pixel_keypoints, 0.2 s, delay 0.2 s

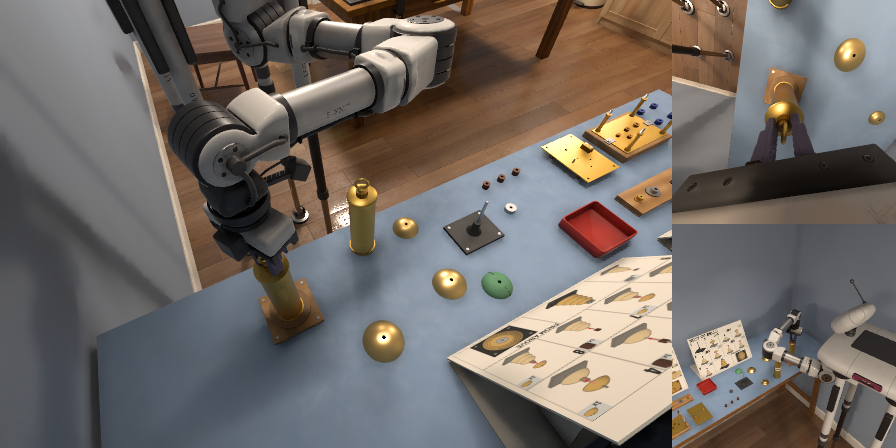R -101 56 497, 7 59 81, 82 43 -38, 20. Base. Camera 618, -7 -59 -81

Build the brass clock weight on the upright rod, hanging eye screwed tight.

R409480500418543504447566496 B500500500
